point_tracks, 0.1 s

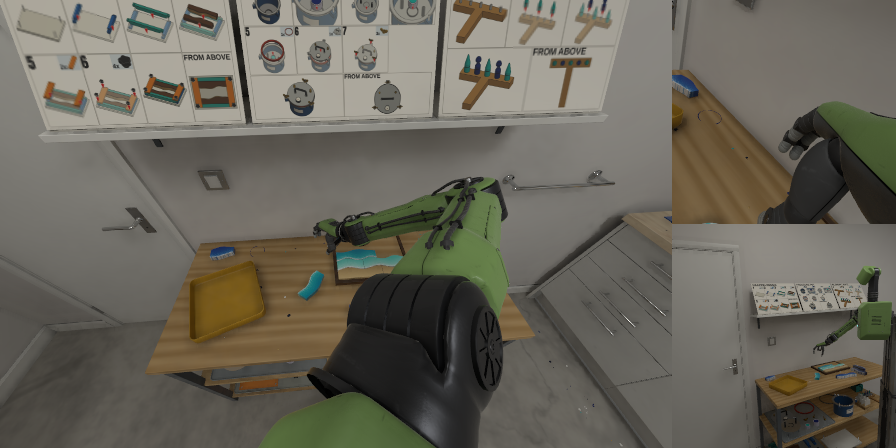R -47 68 812, -24 62 75, -50 -74 45, 66, tips 15 7 125, 23 87 126, 7 87 125, -10 40 66. Base. Head -57 46. Camera 1681, 0 -70 -72
0: (329.3, 220.9, 0.722)
1: (327.7, 251.1, 0.792)
2: (316.4, 232.7, 0.831)
3: (0.015, 0.007, 0.125)
4: (0.023, 0.087, 0.126)
5: (0.007, 0.087, 0.125)
6: (-0.010, 0.040, 0.066)
base: (0.000, 0.000, 0.000)
head: (-1.000, 0.801)

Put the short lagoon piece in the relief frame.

0: (333.3, 222.0, 0.733)
1: (328.5, 251.4, 0.803)
2: (320.6, 231.9, 0.845)
3: (0.015, 0.006, 0.125)
4: (0.023, 0.088, 0.126)
